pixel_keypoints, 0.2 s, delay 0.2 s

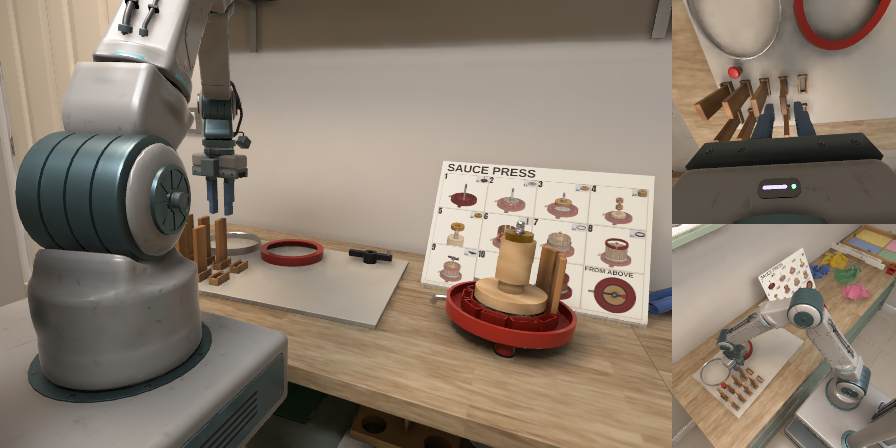R -257 -34 890, -4 97 25, 94 12 -31, 28. Base. Camera 344, 4 -97 -24

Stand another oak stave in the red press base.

R383404503 B500500500
